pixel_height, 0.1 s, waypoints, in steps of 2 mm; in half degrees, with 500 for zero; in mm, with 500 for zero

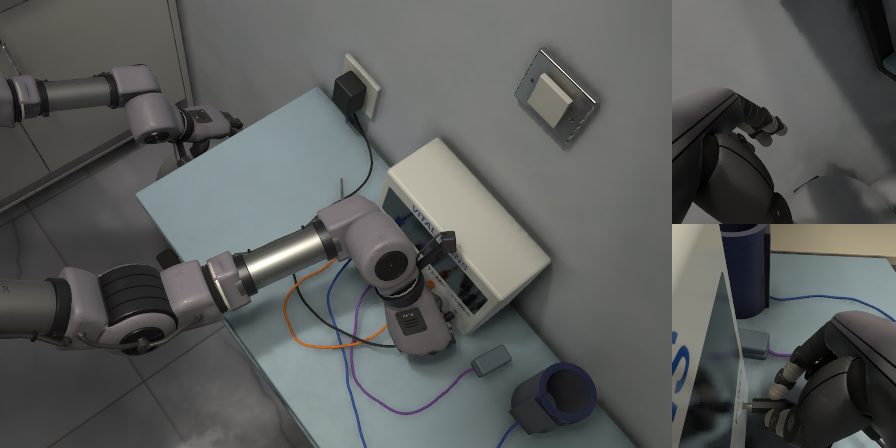R 243 981 288, 37 88 30, 29 20 -94, 0, tips 15 37 124, 21 57 125, 5 45 63, -12 43 56, -28 40 51. L -136 1232 703, 0 100 0, -79 0 -61, 96, tips 15 12 123, 26 -105 124, 5 -106 125, -16 -106 122, -40 -102 103. Camera 1855, 8 91 41, 100 -9 0

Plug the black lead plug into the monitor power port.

R441319437499501500500t507525489i498475487m500500500r500499500l500499500 L214152312
